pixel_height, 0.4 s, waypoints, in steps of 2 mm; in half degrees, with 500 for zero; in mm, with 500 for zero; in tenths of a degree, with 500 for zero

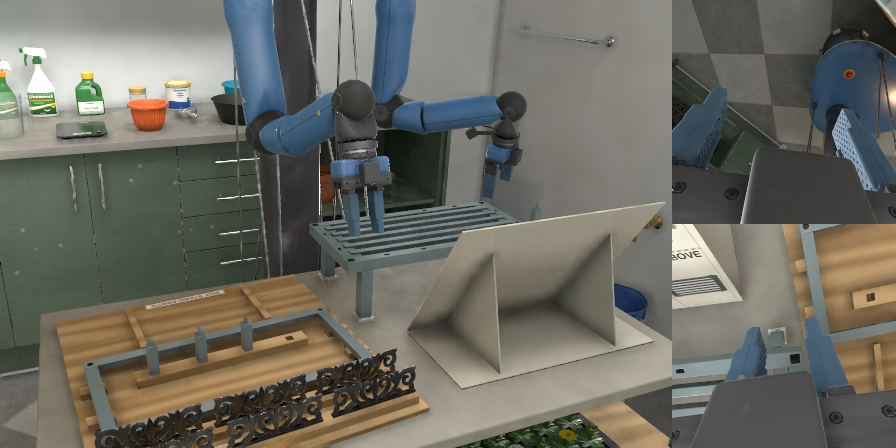R 61 429 1067, 12 95 -30, -90 -2 -43, 36. L 434 524 1626, 1 97 25, -60 21 -77, 94. Base. Camera 1492, 1 37 93, 100 -2 0

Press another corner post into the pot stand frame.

R290260510497503498500 L496183484 B500500500
